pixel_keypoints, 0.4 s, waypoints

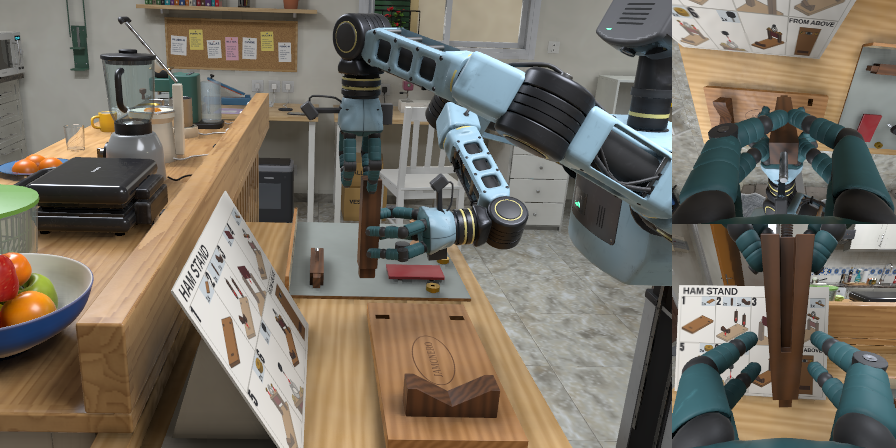R 59 17 1040, -99 9 -5, -8 -33 94, 52, tips 19 -34 131, 19 34 131, -19 34 131, -19 -34 131. L 35 -67 1011, -2 95 32, -9 -32 94, 0, tips 19 10 127, 19 -4 125, -19 -20 130, -19 20 130. Base. Camera 573, 3 -95 -32

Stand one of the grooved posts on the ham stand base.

R636502503567519514562504491t500515498i500478496m500478496r500521496 L523322500t500501500i500499500m500518493r500482493 B500500500
